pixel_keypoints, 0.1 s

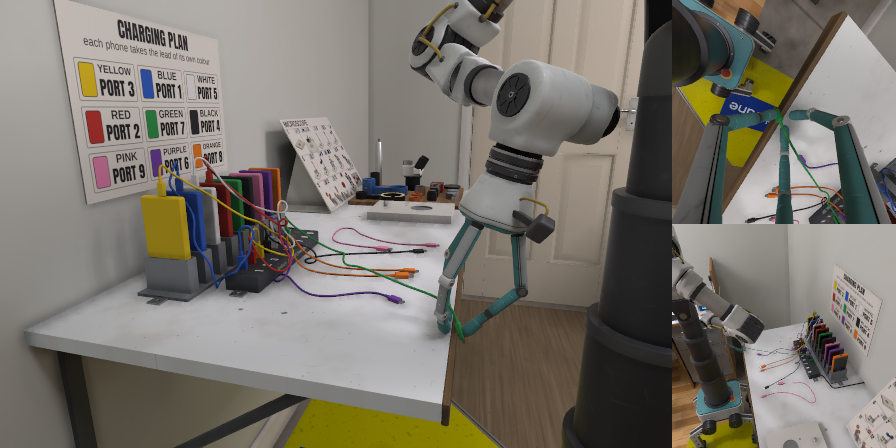R 155 130 580, -23 92 33, -92 -31 22, 20, tips 0 -19 199, 14 8 199, -12 8 199. Base. Camera 286, -2 -97 -25

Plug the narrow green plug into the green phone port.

R644524502626652503600638501t500504501i500500500m499500500 B500500500
